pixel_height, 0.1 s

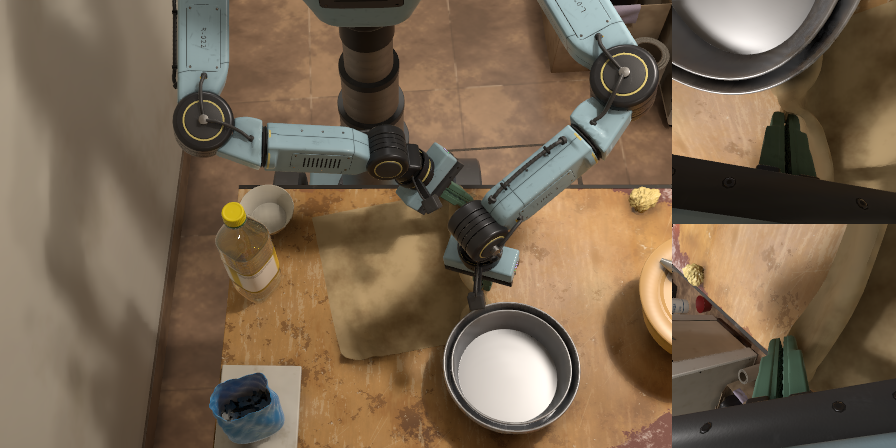R 134 1387 751, 65 76 -3, -63 52 -57, 2. L 158 1385 589, 13 99 2, -92 11 37, 2. Camera 1468, -6 89 45, 100 7 0

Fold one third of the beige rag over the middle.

R457201077502501498498 L477283080500498499498
